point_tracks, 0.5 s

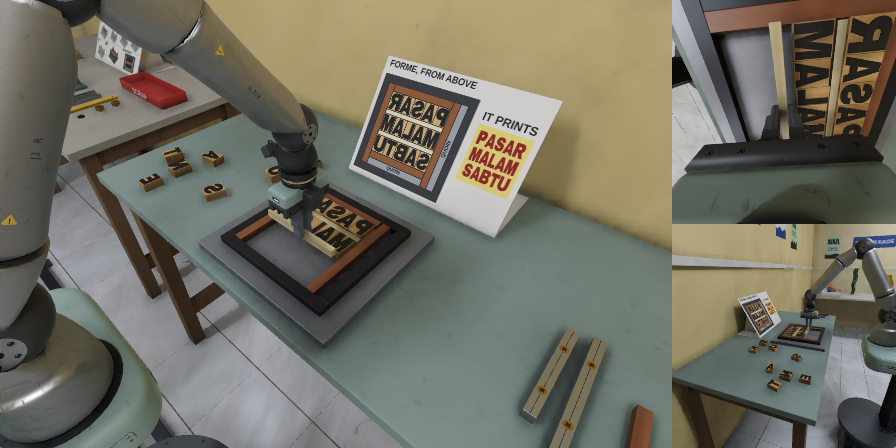R -67 11 776, 0 75 66, 67 -49 56, 11. Base. Camera 587, -1 -75 -66
0: (297.8, 178.8, 0.697)
1: (296.1, 232.3, 0.767)
2: (307.2, 224.7, 0.784)
base: (0.000, 0.000, 0.000)

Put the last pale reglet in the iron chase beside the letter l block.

0: (293.9, 183.4, 0.706)
1: (297.3, 236.0, 0.776)
2: (304.5, 230.9, 0.788)
